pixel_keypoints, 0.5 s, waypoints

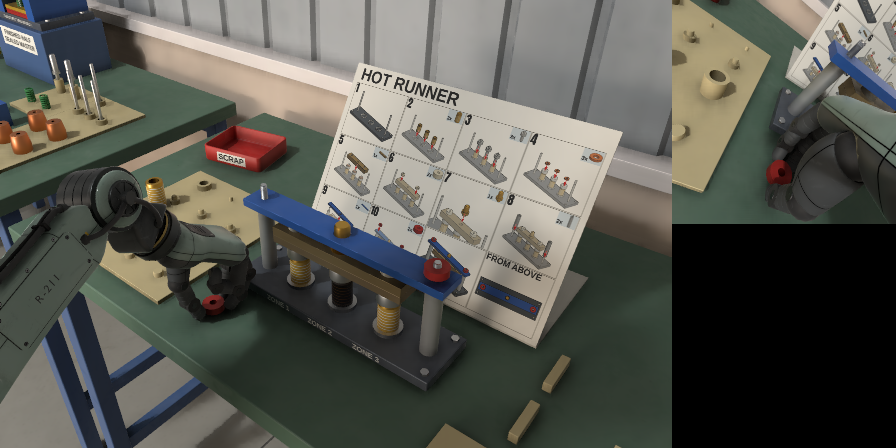R -178 111 873, 0 83 56, 76 -37 54, 27, tips 19 33 149, 31 80 150, 8 78 150, -13 51 67. Base. Camera 597, -1 -83 -56

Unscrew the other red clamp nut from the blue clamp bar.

R396366364378502377432486374t500489500i500511500m500512500r500497511 B500500500
